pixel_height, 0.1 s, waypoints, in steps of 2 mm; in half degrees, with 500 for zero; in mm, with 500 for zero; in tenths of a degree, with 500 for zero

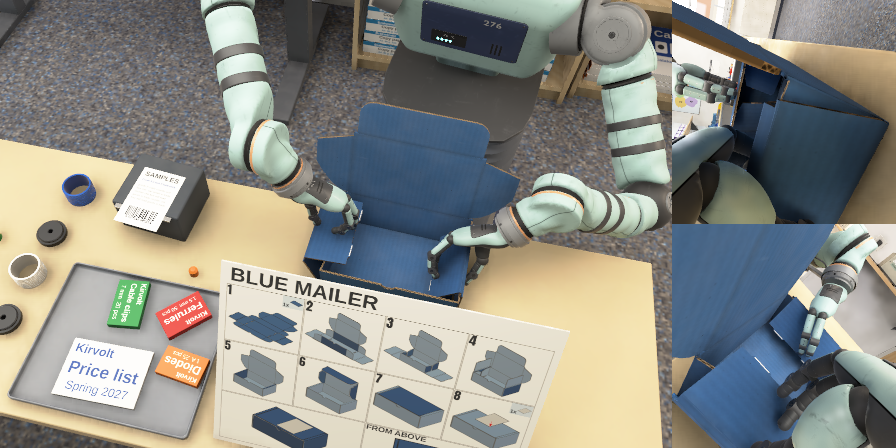R 4 852 553, 1 100 -1, 97 -1 -25, 30, tips 13 19 105, 18 73 105, 4 51 105. L 207 903 488, -22 87 -43, 96 12 -25, 39, tips 11 -18 104, 14 -71 105, 1 -68 104. Base. Camera 1717, 1 84 54, 100 -2 0

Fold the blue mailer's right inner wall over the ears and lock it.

R328227426501500501484t500505500i499499500m500495500 L450274407500500500486t502492499i503505501m502502501 B499500500
